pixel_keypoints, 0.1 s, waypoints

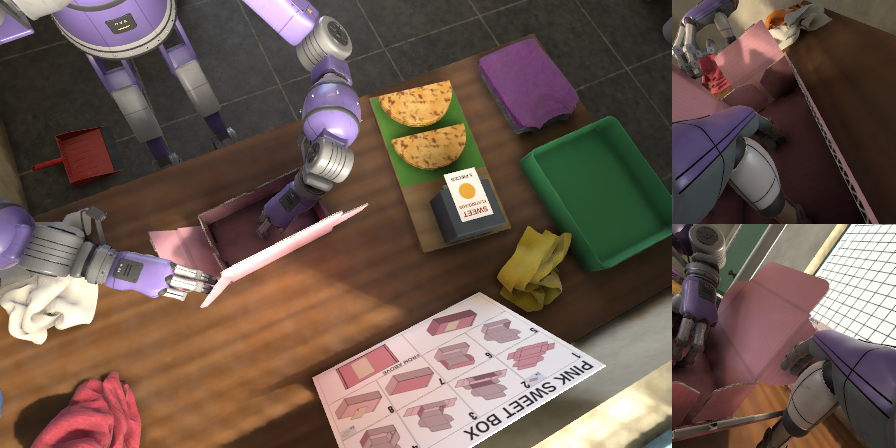R -273 109 710, 43 36 82, 87 8 -49, 88, tips 15 -9 124, 24 94 125, 6 96 125, -10 40 66. L -120 -16 857, -9 28 96, 79 -56 24, 88, tips 15 5 124, 23 -98 125, 5 -98 124, -10 -41 64. Base. Camera 843, 8 -27 -96

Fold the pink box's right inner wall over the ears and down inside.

R294561498337574497371580506t500500500i500484500m500486500r500500500 L445464524465470519429506524t500498501i501500501m501501501r500500499 B500500499
